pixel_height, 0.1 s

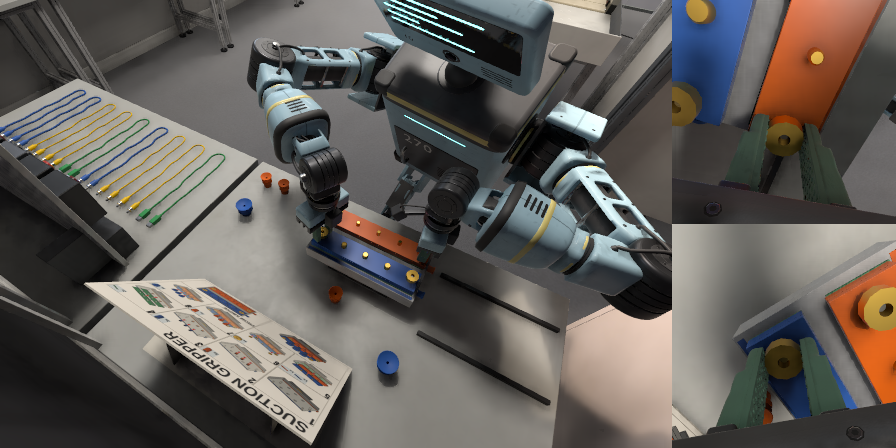R -12 617 412, -1 100 1, 74 0 68, 26. L 225 618 364, 2 100 1, 38 -1 93, 25. Base. Camera 729, 3 82 58, 100 -3 0

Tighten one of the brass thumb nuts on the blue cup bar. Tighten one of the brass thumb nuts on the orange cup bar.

R322231112500501501490 L423251111501502501492 B500500500
